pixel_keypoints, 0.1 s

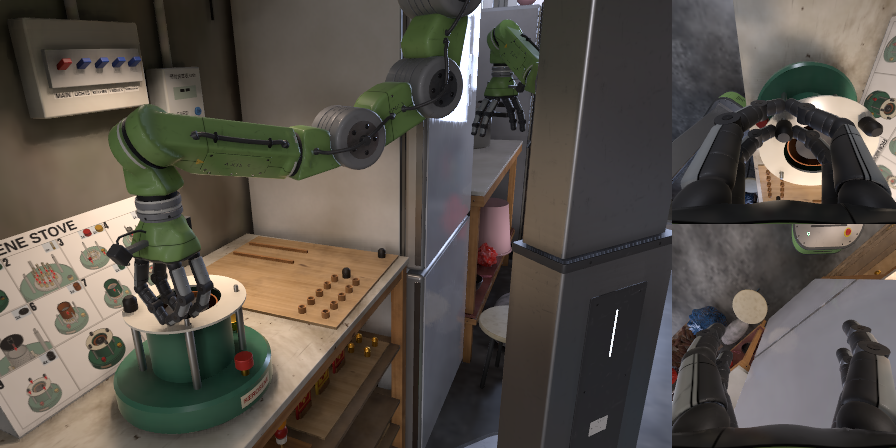R 479 -280 1432, 4 94 33, -91 17 -37, 126, tips 18 -74 147, 18 74 147, -18 74 147, -18 -74 147. L -234 130 715, 4 94 33, -90 -11 42, 0, tips 19 7 143, 18 -6 142, -18 -16 146, -18 16 146. Base. Camera 542, -4 -94 -33

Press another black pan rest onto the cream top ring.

R663295500 L329518500t500497499i500503499m500515494r500485494 B500500500
